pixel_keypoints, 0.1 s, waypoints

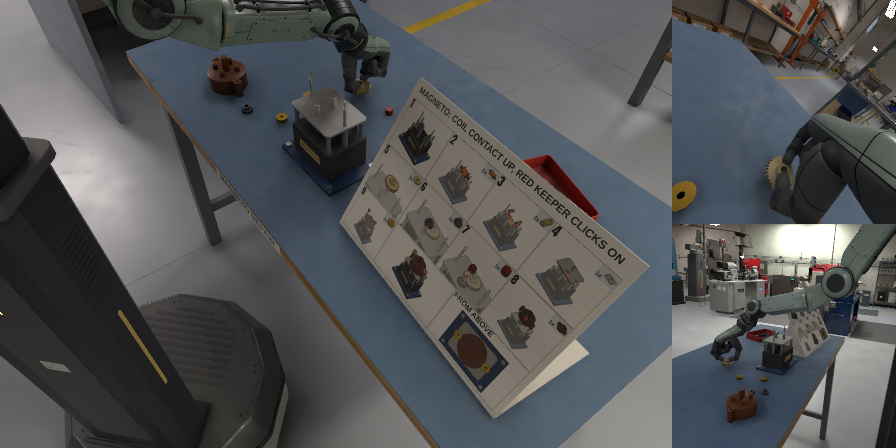R 59 -317 1180, 1 64 77, 57 -64 52, 7, tips 22 37 128, 24 72 130, 8 54 76, -14 51 68. Base. Camera 738, -2 -64 -77

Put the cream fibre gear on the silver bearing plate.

R526217494522291496527286493t501506498i501495498m500499501r500500500 B500500500
